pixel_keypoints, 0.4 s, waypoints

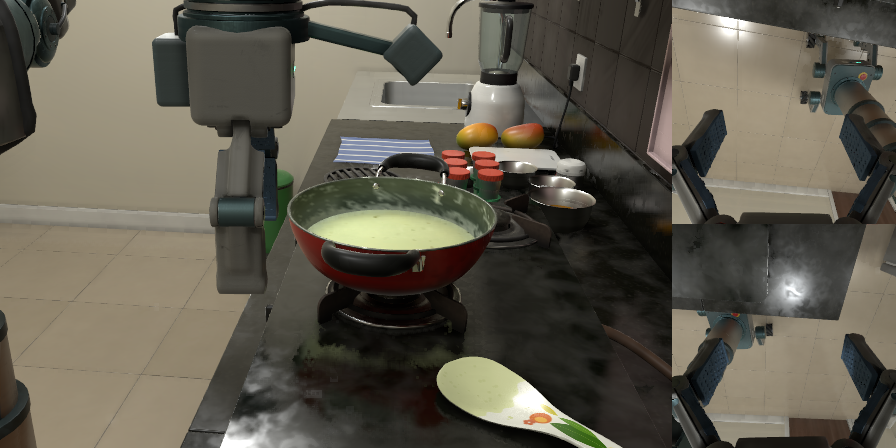R -51 17 411, -2 93 37, 2 37 -93, 96. L -148 -252 1080, -2 93 37, 3 37 -93, 96. Base. Camera 392, 1 -93 -37

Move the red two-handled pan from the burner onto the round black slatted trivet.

R408240495423490496404609496 L403148499402273499409256499 B521564433
